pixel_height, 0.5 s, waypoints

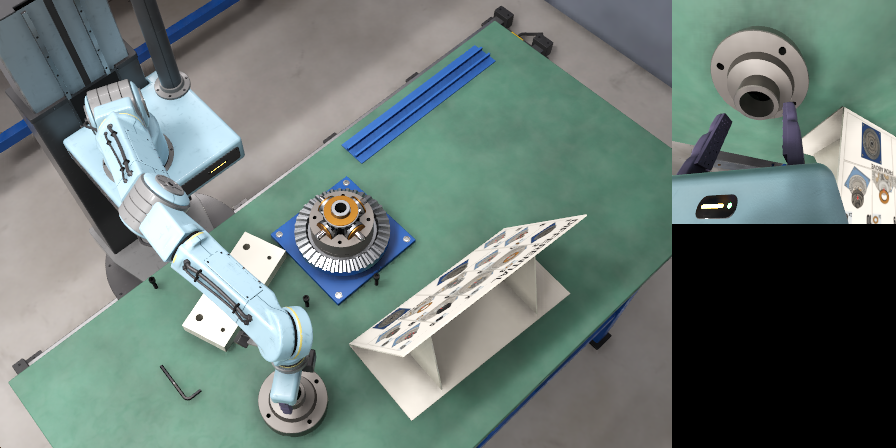R -129 1364 461, 0 100 0, 16 0 99, 64. Base. Camera 1453, -3 87 49, 100 4 0

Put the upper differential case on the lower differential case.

R295375063
